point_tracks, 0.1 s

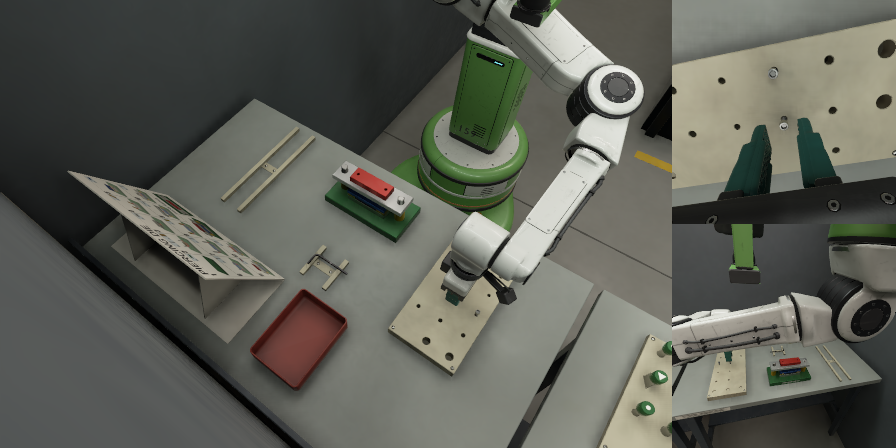R 256 143 978, 6 52 85, -61 69 -38, 28. Base. Camera 993, -6 -53 -85
0: (466.7, 265.8, 0.876)
1: (462.2, 282.7, 0.988)
2: (450.5, 299.7, 0.969)
base: (0.000, 0.000, 0.000)

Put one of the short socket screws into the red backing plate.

0: (466.4, 266.2, 0.879)
1: (462.0, 283.2, 0.990)
2: (450.4, 300.2, 0.971)
